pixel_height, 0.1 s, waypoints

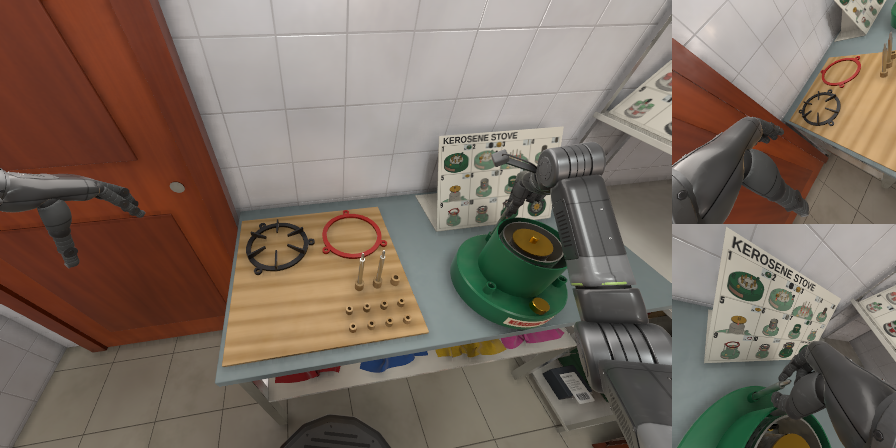R 443 438 494, 1 100 3, 48 -3 88, 8, tips 15 29 124, 15 61 126, 6 44 67, -10 41 59, -22 41 53. L -384 319 295, 0 100 0, -34 0 -94, 96, tips 15 12 123, 21 -106 124, 4 -106 125, -13 -107 122, -28 -104 102. Base. Head 5 45. Camera 632, 0 71 70, 100 0 0

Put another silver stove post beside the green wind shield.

R509207194499500499499t500500500i499503500m500499502r500499506l500499504 L105232313499499500500t500500500i500500500 B500501500 E501499
